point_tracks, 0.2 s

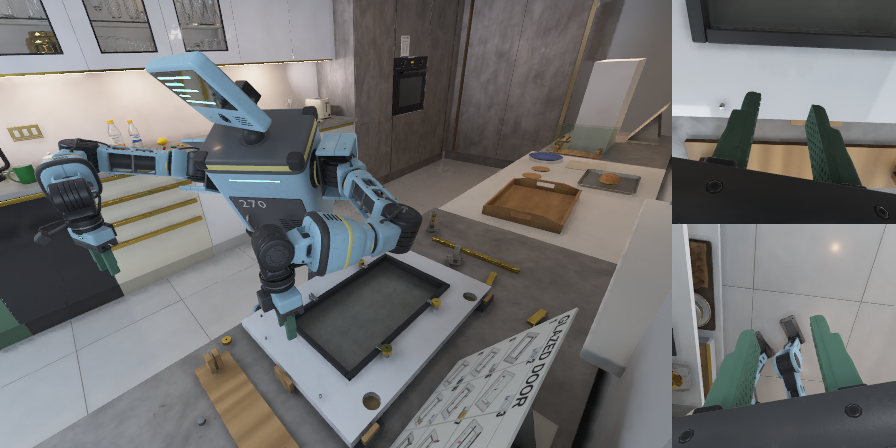R -603 116 797, 5 88 47, -89 -17 42, 40. L -107 226 660, 5 88 47, 53 37 -76, 36. Base. Camera 610, -5 -88 -47
0: (88.0, 227.1, 0.741)
1: (114.4, 269.3, 0.784)
2: (101.4, 264.0, 0.810)
10: (278.3, 282.8, 0.603)
11: (291.5, 334.2, 0.638)
12: (281.1, 317.9, 0.681)
base: (0.000, 0.000, 0.000)

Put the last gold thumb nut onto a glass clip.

0: (87.9, 227.0, 0.740)
1: (114.4, 269.3, 0.784)
2: (101.3, 264.0, 0.810)
10: (266.2, 282.6, 0.606)
11: (281.9, 332.6, 0.643)
12: (268.6, 318.5, 0.682)
